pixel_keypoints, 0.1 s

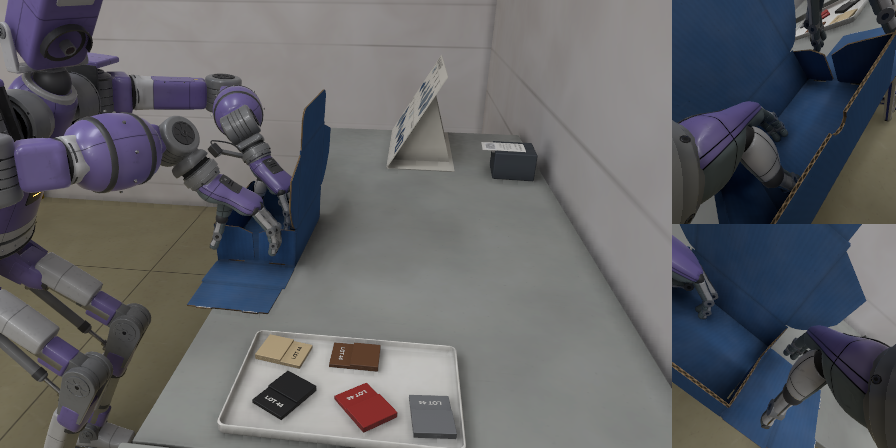R -167 36 1024, 0 91 42, 100 2 -4, 95, tips 16 -9 124, 21 101 126, 5 101 126, -12 101 121. L -132 -7 1231, 0 91 41, -81 -24 54, 63, tips 15 -8 124, 24 -85 125, 7 -85 125, -10 -40 66. Base. Camera 1300, 1 -91 -41

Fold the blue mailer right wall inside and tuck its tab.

R378455461355553457417544473t499501500i500500500m499499499r500500500 L438427507427498505453511508t503494501i500500500m501492502r500500500 B500500500
